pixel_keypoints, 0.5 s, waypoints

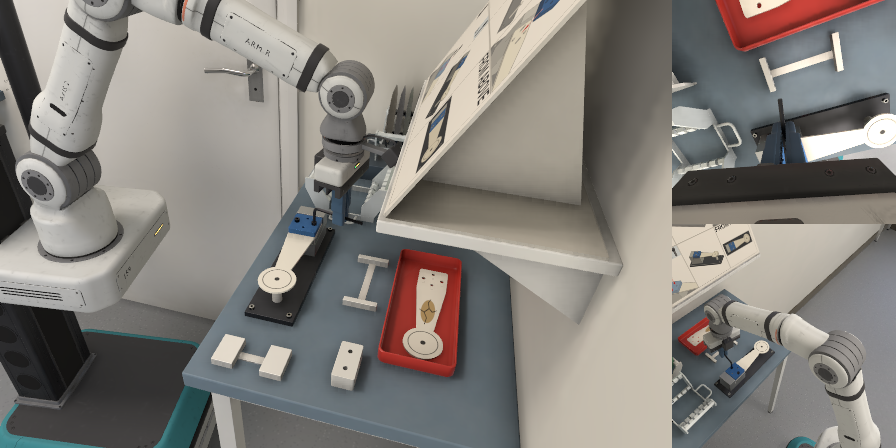R 8 -14 815, -4 81 59, -45 51 -73, 4. Camera 553, 4 -82 -57

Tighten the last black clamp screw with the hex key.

R493403477495496471486500483
